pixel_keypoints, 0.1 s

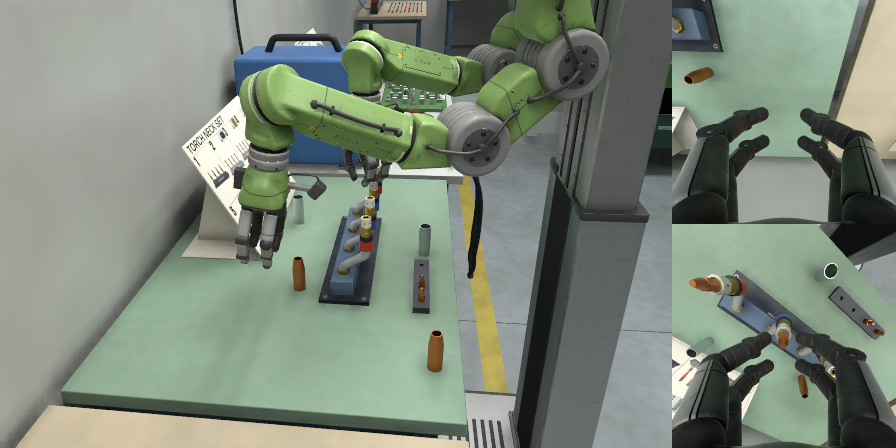R 66 -104 1236, 3 89 45, 52 37 -77, 26, tips 19 -21 147, 18 21 147, -18 21 147, -18 -21 147. L -122 42 927, -14 87 47, -14 45 -88, 34, tips 18 25 147, 18 -25 146, -18 -25 146, -18 25 146. Base. Camera 652, -3 -89 -45

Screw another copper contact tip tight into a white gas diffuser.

R531345497522422494539430500t500500500i500500500m500500500r500500500 L430437500t500500500i500500500m500501500r500499500 B500500500
